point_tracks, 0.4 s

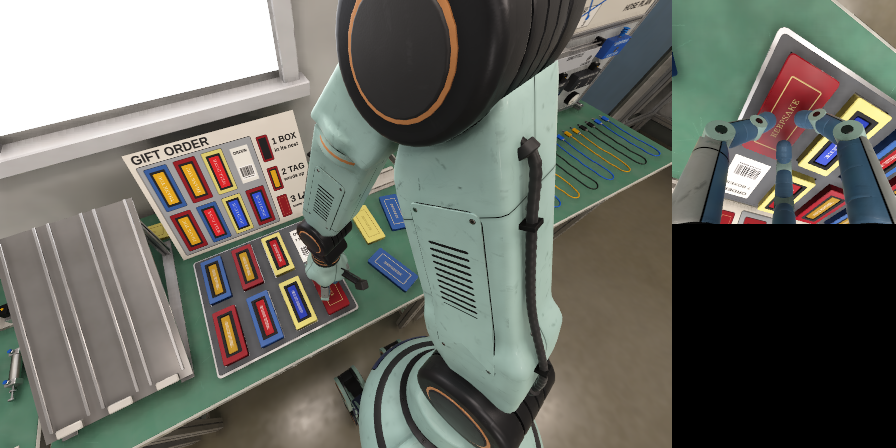R -21 147 681, 0 56 83, -90 36 -24, 27, tips 0 -18 147, 18 11 147, -22 13 147. Base. Head -28 56. Camera 1516, 0 -56 -83
0: (325.4, 260.5, 0.581)
1: (335.1, 277.7, 0.687)
2: (318.0, 285.5, 0.675)
3: (0.000, -0.018, 0.147)
4: (0.018, 0.011, 0.147)
5: (-0.022, 0.013, 0.147)
base: (0.000, 0.000, 0.000)
head: (-0.490, 0.977)

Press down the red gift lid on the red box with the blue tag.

0: (325.5, 261.9, 0.587)
1: (332.1, 280.1, 0.690)
2: (321.3, 285.0, 0.683)
3: (0.000, -0.008, 0.147)
4: (0.009, 0.005, 0.147)
5: (-0.016, 0.009, 0.147)
